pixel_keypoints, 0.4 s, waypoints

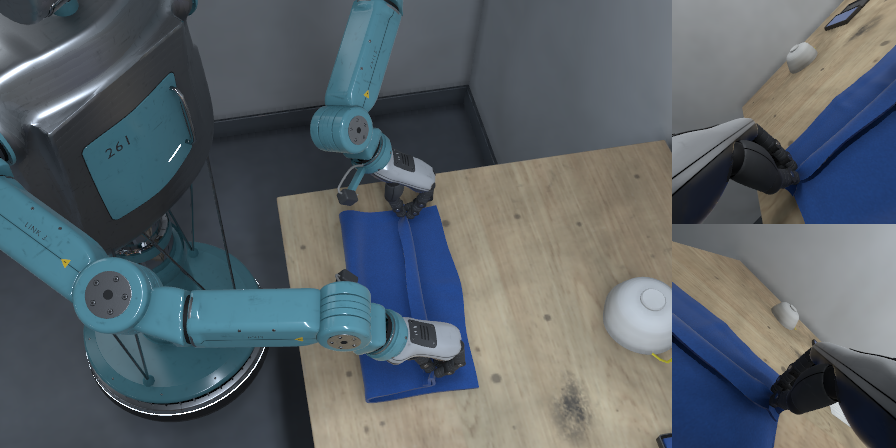R 141 202 1070, 15 58 80, 99 -11 -10, 0, tips 16 39 125, 22 52 126, 7 51 126. L 117 -24 1225, 2 55 83, -100 9 -4, 0, tips 16 -37 125, 22 -51 126, 7 -50 125. Camera 1041, -2 -56 -83

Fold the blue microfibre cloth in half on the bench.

R596653503592712502606710502t504536482i496477489m498490494 L577410502566479502578477502t503465483i497522489m498510494
